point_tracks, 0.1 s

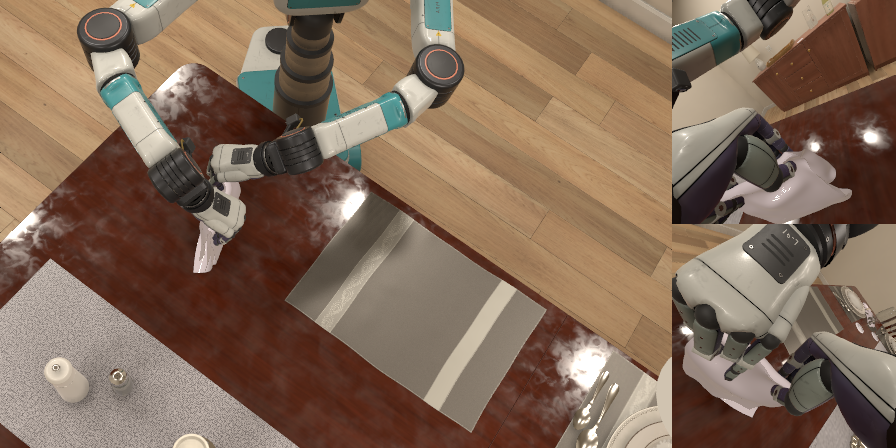R -228 -1 1493, -32 37 88, 94 22 25, 0, tips 15 35 122, 21 52 120, 4 50 124, -13 48 120, -28 50 106. L -224 -99 1536, -32 36 88, 94 22 25, 1, tips 14 -36 122, 21 -52 120, 4 -51 123, -13 -48 119, -28 -75 108. Camera 1557, 12 -40 -91
0: (229.5, 198.2, 1.388)
1: (212.3, 221.5, 1.491)
2: (222.5, 223.8, 1.496)
3: (0.015, 0.035, 0.122)
4: (0.021, 0.052, 0.120)
5: (0.004, 0.050, 0.124)
6: (-0.013, 0.048, 0.120)
7: (-0.028, 0.050, 0.106)
10: (235.0, 146.5, 1.431)
11: (227.7, 174.8, 1.538)
12: (217.6, 172.4, 1.533)
13: (0.014, -0.036, 0.122)
14: (0.021, -0.052, 0.120)
15: (0.004, -0.051, 0.123)
16: (-0.013, -0.048, 0.119)
17: (-0.028, -0.075, 0.108)

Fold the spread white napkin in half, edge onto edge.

0: (220.0, 196.5, 1.383)
1: (204.7, 220.4, 1.487)
2: (214.9, 222.6, 1.491)
3: (0.016, 0.048, 0.118)
4: (0.020, 0.046, 0.118)
5: (0.005, 0.044, 0.121)
10: (225.8, 144.9, 1.426)
11: (220.3, 173.6, 1.534)
12: (210.4, 171.3, 1.529)
13: (0.016, -0.046, 0.118)
14: (0.020, -0.047, 0.118)
15: (0.004, -0.048, 0.122)
16: (-0.012, -0.048, 0.119)
